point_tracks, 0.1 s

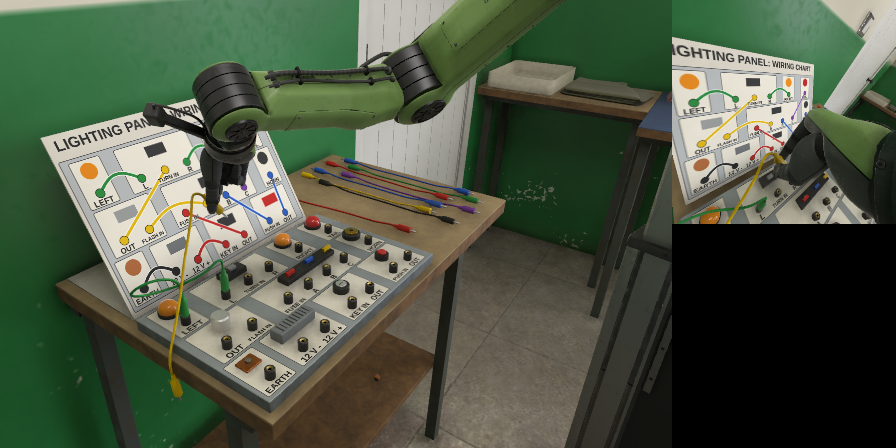R -179 -34 766, -24 82 52, 1 -53 85, 1, tips 16 36 124, 16 59 126, 7 45 63, -10 43 56. Camera 1332, 1 -88 -47
0: (224.3, 124.9, 0.704)
1: (212.1, 203.3, 0.757)
2: (215.1, 196.2, 0.775)
3: (0.016, 0.036, 0.124)
4: (0.016, 0.059, 0.126)
5: (0.007, 0.045, 0.063)
6: (-0.010, 0.043, 0.056)

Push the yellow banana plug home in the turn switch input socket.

0: (225.1, 122.8, 0.701)
1: (211.3, 201.3, 0.754)
2: (214.1, 194.6, 0.771)
3: (0.017, 0.048, 0.120)
4: (0.017, 0.049, 0.123)
